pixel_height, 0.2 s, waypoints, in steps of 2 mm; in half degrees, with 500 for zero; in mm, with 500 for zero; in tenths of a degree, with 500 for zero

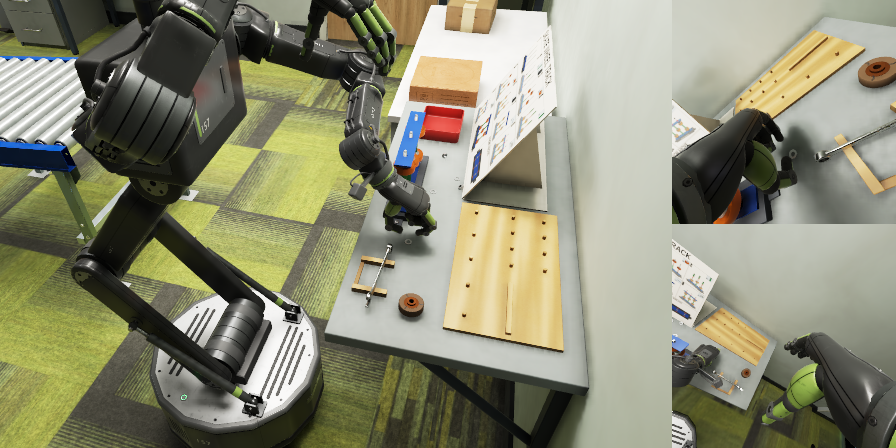R 3 318 707, 0 100 0, 96 0 -27, 96, tips 15 -12 123, 21 106 124, 4 106 125, -13 107 122, -28 104 102. L 132 776 830, 4 100 -1, -96 4 27, 14, tips 17 -26 106, 17 -67 108, 6 -44 74, -10 -40 66, -22 -39 60. Base. Camera 1599, -2 67 75, 100 3 0

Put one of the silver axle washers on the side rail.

R345056641500500500500 L409238404500500500501t500500500i500499499m500500500l500500500 B500500500
